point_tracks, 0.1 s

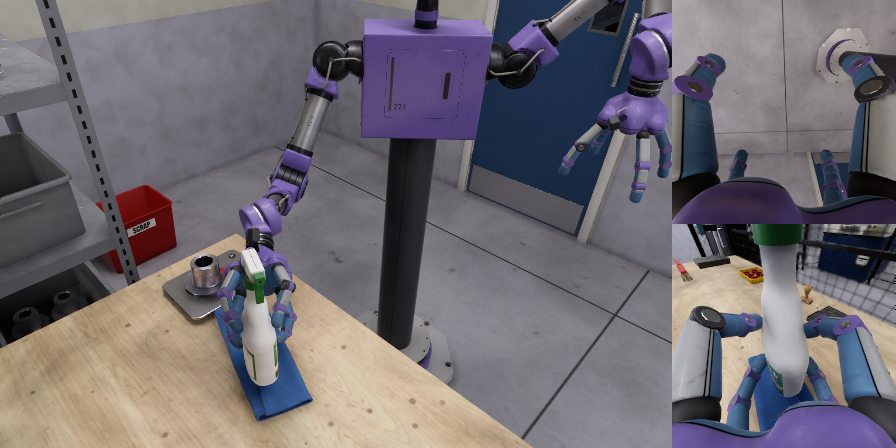R -146 199 896, 8 77 -63, -72 48 49, 83, tips 0 -51 177, 39 5 176, 3 51 177, -46 -4 177. L 633 -123 1094, 0 82 57, -100 -3 4, 195, tips 0 110 179, 110 0 179, 0 -110 179, -110 0 179. Camera 816, 0 -82 -57
0: (258.0, 275.8, 0.973)
1: (274.9, 319.1, 0.871)
2: (239.6, 339.7, 0.922)
3: (0.000, -0.051, 0.177)
4: (0.039, 0.005, 0.176)
5: (0.003, 0.051, 0.177)
6: (-0.046, -0.004, 0.177)
10: (631.0, 119.2, 1.026)
11: (564.6, 168.1, 1.098)
12: (661.4, 170.1, 1.089)
13: (0.000, 0.110, 0.179)
14: (0.110, 0.000, 0.179)
15: (0.000, -0.110, 0.179)
16: (-0.110, 0.000, 0.179)

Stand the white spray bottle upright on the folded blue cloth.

0: (268.5, 283.2, 0.977)
1: (283.6, 328.7, 0.879)
2: (253.1, 345.8, 0.922)
3: (0.000, -0.038, 0.172)
4: (0.016, -0.016, 0.165)
5: (-0.007, 0.033, 0.171)
6: (-0.020, 0.015, 0.165)
10: (631.0, 119.0, 1.026)
11: (564.5, 167.8, 1.098)
12: (661.2, 170.1, 1.089)
